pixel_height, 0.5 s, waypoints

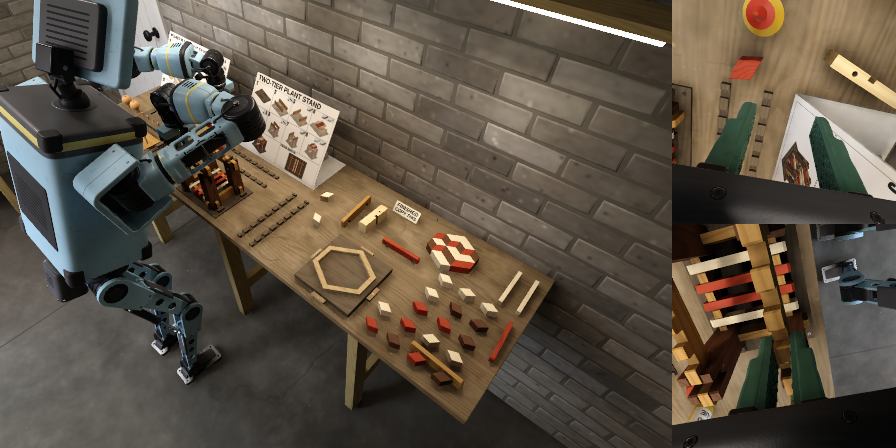R -506 887 1128, 0 100 -1, -66 0 -75, 12. L -437 923 1423, 0 100 0, 66 0 75, 46. Base. Camera 1076, 0 74 67, 100 0 0

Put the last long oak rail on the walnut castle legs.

R184155182500500500488 L223113153 B500500500
